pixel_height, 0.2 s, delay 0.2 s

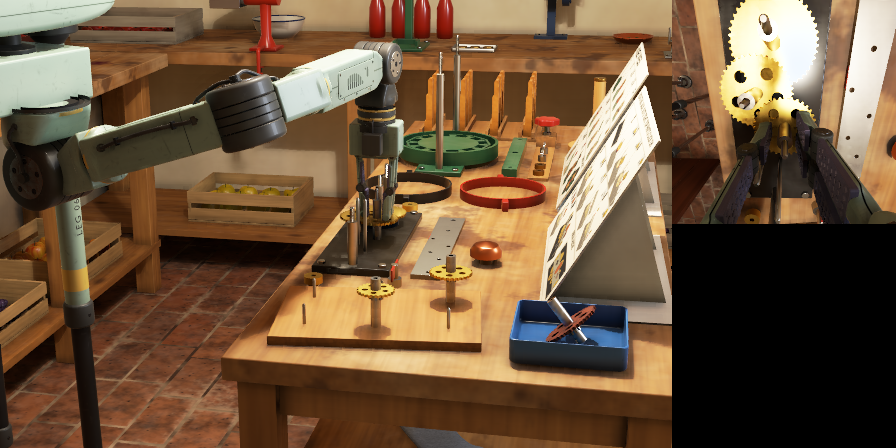R 61 531 1834, 0 100 0, 97 1 -23, 27. Base. Camera 603, 0 29 96, 100 1 0

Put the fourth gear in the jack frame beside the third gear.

R375200082500500500502 B500500500
